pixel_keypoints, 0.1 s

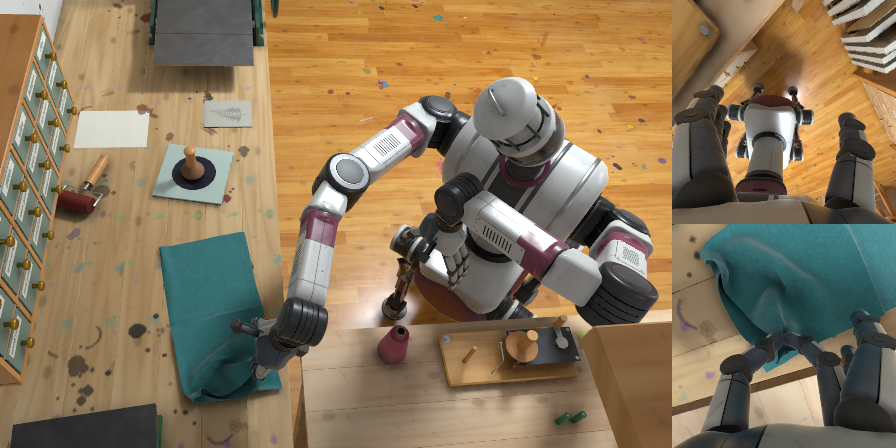R -159 275 1173, -43 46 77, 15 -81 57, 0, tips 0 -10 146, 23 79 144, 0 6 147, -23 78 145. L 208 76 1281, -10 55 83, -78 -56 28, 126, tips 0 76 145, 23 -74 147, 0 -74 147, -23 -74 147. Camera 1189, 10 -55 -83

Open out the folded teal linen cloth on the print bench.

R441671495t500514494i500498501m500481491r500499500 L606507500566523500620579500
